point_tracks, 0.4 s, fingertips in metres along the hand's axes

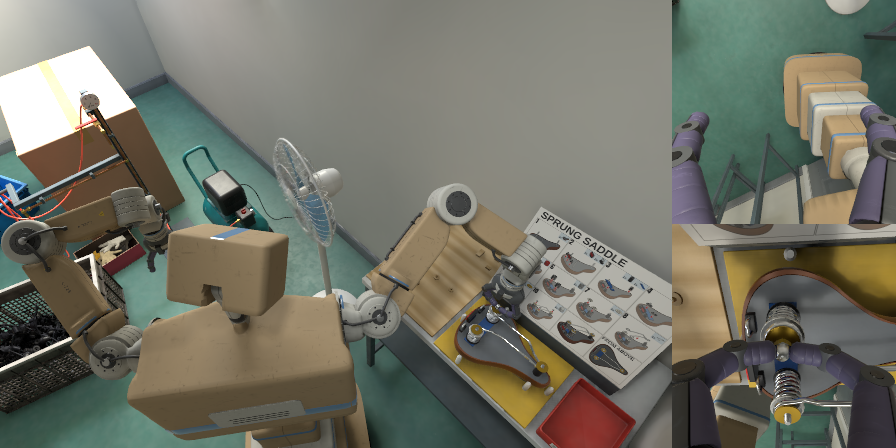R 464 243 1156, 6 63 77, 58 61 -54, 9, tips 0 -14 129, 0 11 130. L -455 118 1159, 6 63 77, 99 -14 3, 126, tips 0 75 146, 0 -74 147. Base. Camera 1203, -7 -63 -77
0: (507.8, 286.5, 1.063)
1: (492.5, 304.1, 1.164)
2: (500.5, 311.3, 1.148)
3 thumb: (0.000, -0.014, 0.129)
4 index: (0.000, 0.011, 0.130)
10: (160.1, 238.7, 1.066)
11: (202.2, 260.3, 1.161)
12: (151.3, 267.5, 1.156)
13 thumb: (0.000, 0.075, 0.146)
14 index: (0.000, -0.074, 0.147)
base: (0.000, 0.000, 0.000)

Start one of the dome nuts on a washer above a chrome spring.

0: (507.0, 286.7, 1.063)
1: (496.1, 305.1, 1.162)
2: (495.6, 311.2, 1.150)
3 thumb: (0.000, -0.009, 0.127)
4 index: (0.000, 0.004, 0.126)
10: (160.0, 238.7, 1.066)
11: (202.1, 260.2, 1.161)
12: (151.3, 267.5, 1.156)
